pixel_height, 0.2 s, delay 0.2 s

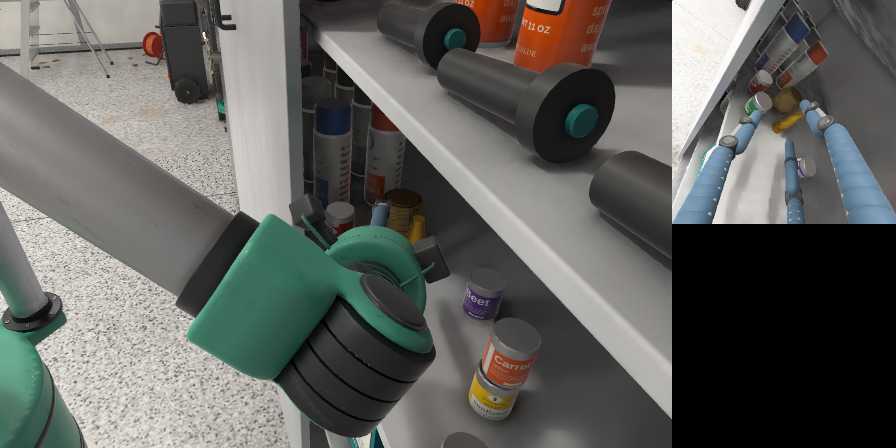R 62 362 467, 15 40 90, 7 -92 39, 69. Camera 491, 1 58 81, 100 -2 0

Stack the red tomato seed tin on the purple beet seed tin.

R356209115500466499500
